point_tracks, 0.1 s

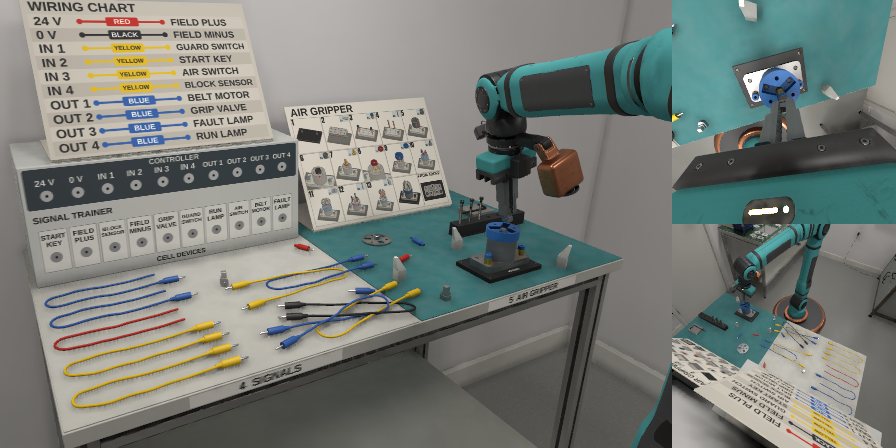R 332 -32 1111, 16 88 45, 84 -36 41, 8. Base. Camera 485, 2 -94 -35
0: (505.1, 148.4, 1.057)
1: (501.2, 209.0, 1.105)
2: (511.6, 204.1, 1.117)
base: (0.000, 0.000, 0.000)

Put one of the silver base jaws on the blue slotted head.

0: (509.0, 154.9, 1.052)
1: (506.8, 215.0, 1.101)
2: (514.4, 211.3, 1.109)
